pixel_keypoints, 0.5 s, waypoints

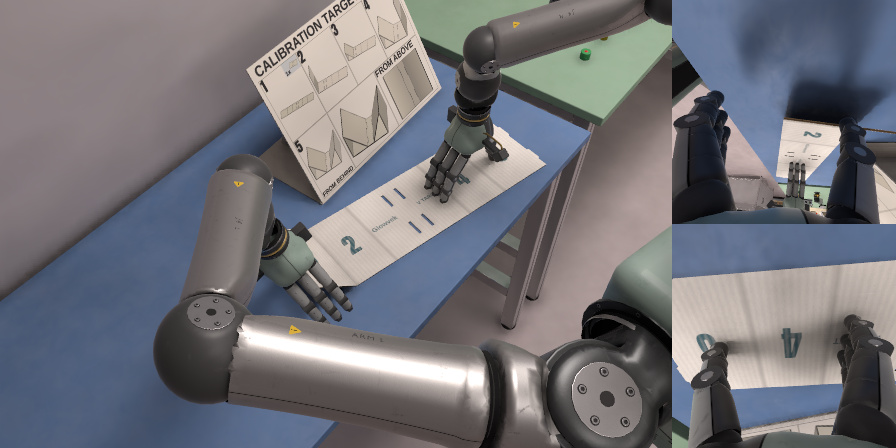R 255 -103 1353, 5 63 78, -81 48 -34, 126, tips 0 -77 144, 23 74 147, 0 74 147, -23 74 147. L -45 100 1117, 33 49 81, -59 -56 58, 126, tips 0 77 145, 23 -74 147, 0 -74 147, -23 -74 147. Base. Camera 1020, -6 -63 -78

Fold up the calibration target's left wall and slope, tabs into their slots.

R632361506652403504600451507t500505502i500501500m500501500r500500500 L473517495480504496534591508t500497501 B500500500
